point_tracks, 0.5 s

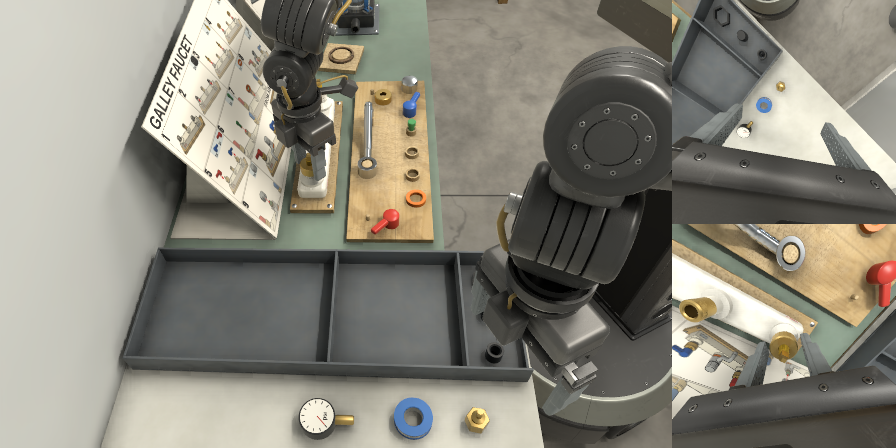R -46 -105 957, 8 62 78, 62 59 -52, 46. L 182 127 550, 7 62 78, 42 69 -58, 110. Camera 761, -7 -62 -78
0: (300.2, 109.9, 0.863)
1: (297.9, 153.5, 0.974)
2: (320.2, 173.3, 0.940)
10: (543.4, 286.0, 0.456)
11: (558.6, 406.3, 0.512)
12: (478.5, 298.9, 0.588)

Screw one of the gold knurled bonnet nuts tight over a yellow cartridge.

0: (301.6, 110.2, 0.865)
1: (291.3, 166.4, 0.958)
2: (328.1, 160.5, 0.960)
10: (543.4, 286.3, 0.457)
11: (558.8, 406.2, 0.513)
12: (478.6, 299.1, 0.588)
